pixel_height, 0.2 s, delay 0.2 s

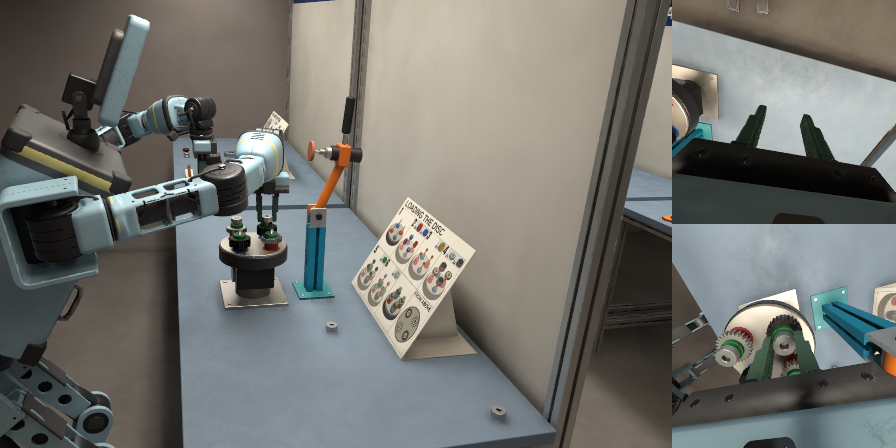R -159 508 1524, 0 100 1, 97 0 22, 29. L -380 465 1729, 1 100 0, -27 1 96, 48. Base. Camera 719, 2 32 95, 100 -6 0

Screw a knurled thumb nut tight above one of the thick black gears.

R266216212500596501471 L201177254
